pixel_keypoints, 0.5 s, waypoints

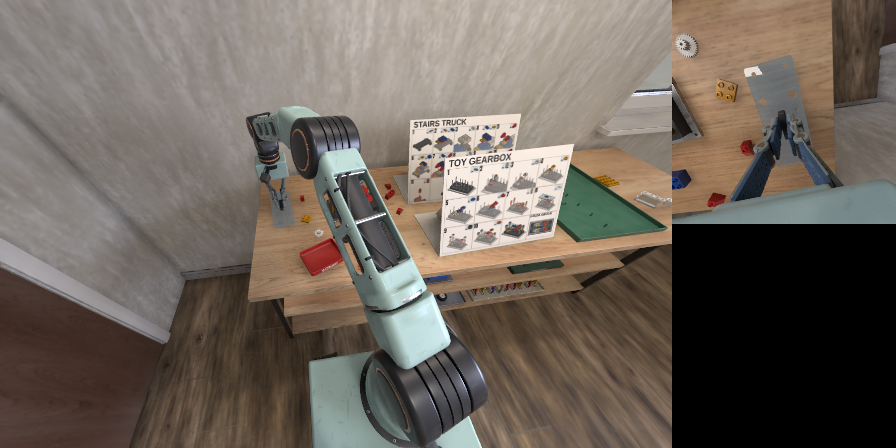R -205 -81 829, 0 67 74, -97 19 -17, 11. Base. Head -8 48. Camera 602, 0 -67 -74

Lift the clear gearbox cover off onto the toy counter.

R437429509447468507442469509 E501499
